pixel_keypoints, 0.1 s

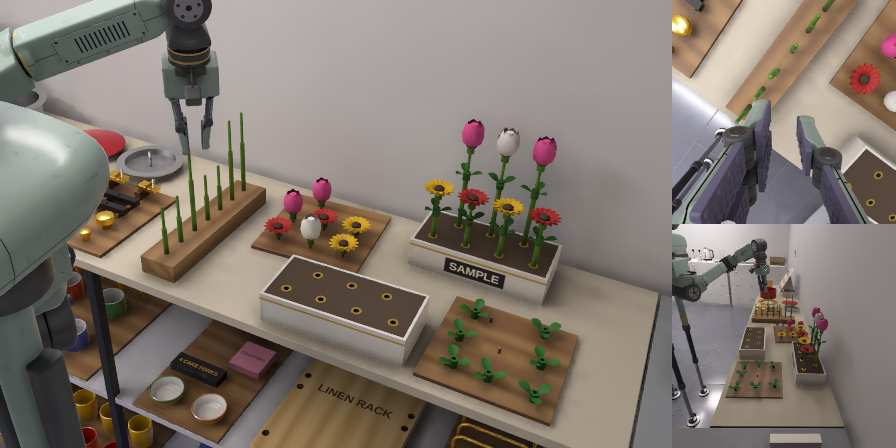R -234 -142 1204, -7 75 66, 98 -8 20, 20. Base. Camera 799, 4 -83 -55

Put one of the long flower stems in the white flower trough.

R349271523341365521365363522
